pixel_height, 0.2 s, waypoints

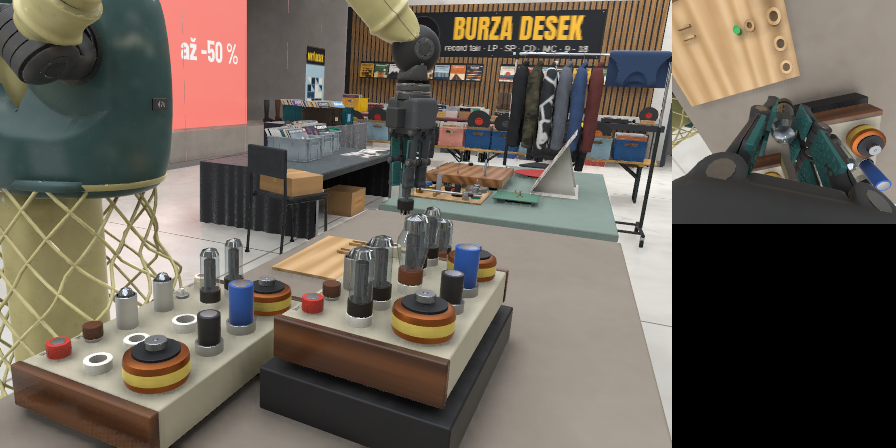R 143 159 1002, 1 100 0, 55 -1 -83, 26. Base. Camera 409, 1 25 97, 100 -4 0

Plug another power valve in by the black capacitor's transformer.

R387179249500500501474 B500500500
